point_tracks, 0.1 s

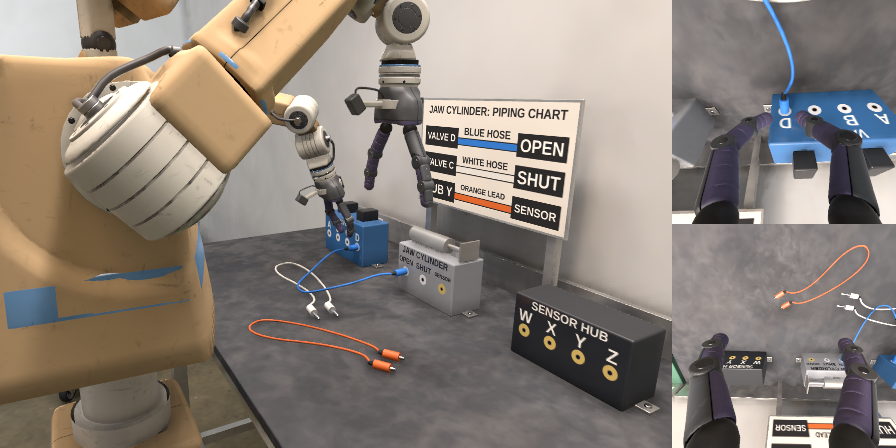R 89 -53 751, -1 97 25, -48 -22 85, 126, tips 0 -74 146, 0 74 147. L 21 14 1246, 32 85 41, -48 -23 85, 26, tips 0 22 146, 0 -21 146. Base. Camera 426, 1 -97 -25
0: (397.4, 105.6, 0.721)
1: (425.2, 196.2, 0.689)
2: (368.5, 180.5, 0.813)
3: (0.000, -0.074, 0.146)
4: (0.000, 0.074, 0.147)
10: (327.9, 186.2, 1.196)
11: (339.0, 226.7, 1.265)
12: (348.2, 231.1, 1.226)
13: (0.000, 0.022, 0.146)
14: (0.000, -0.021, 0.146)
base: (0.000, 0.000, 0.000)

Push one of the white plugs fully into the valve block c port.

0: (397.3, 105.4, 0.721)
1: (425.1, 196.1, 0.689)
2: (368.5, 180.3, 0.813)
10: (326.1, 187.1, 1.191)
11: (338.8, 227.9, 1.258)
12: (346.9, 232.3, 1.218)
13: (0.000, 0.021, 0.146)
